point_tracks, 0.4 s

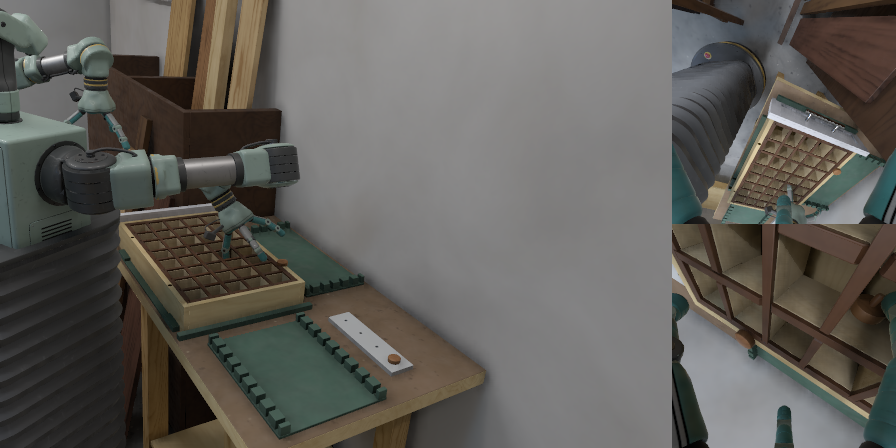R -199 79 1493, 52 83 21, -26 -7 96, 142, tips 0 -95 138, 84 48 138, -82 48 139. L -660 -225 1608, -10 93 36, 0 -37 93, 142, tips 0 109 127, 95 -55 129, -95 -55 129. Base. Camera 715, 11 -92 -37
0: (232.4, 214.7, 1.469)
1: (262.5, 257.5, 1.415)
2: (254.0, 249.7, 1.571)
3: (0.000, -0.095, 0.138)
4: (0.084, 0.048, 0.138)
5: (-0.082, 0.048, 0.139)
10: (95.7, 99.0, 1.564)
11: (108.4, 135.7, 1.683)
12: (86.1, 149.5, 1.532)
13: (0.000, 0.109, 0.127)
14: (0.095, -0.055, 0.129)
15: (-0.095, -0.055, 0.129)
base: (0.000, 0.000, 0.000)

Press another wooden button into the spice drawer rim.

0: (232.9, 210.4, 1.466)
1: (263.1, 253.2, 1.412)
2: (254.8, 245.5, 1.568)
4: (0.079, 0.047, 0.139)
10: (95.8, 99.0, 1.564)
11: (108.5, 135.7, 1.683)
12: (86.2, 149.5, 1.532)
14: (0.096, -0.055, 0.128)
15: (-0.096, -0.055, 0.128)
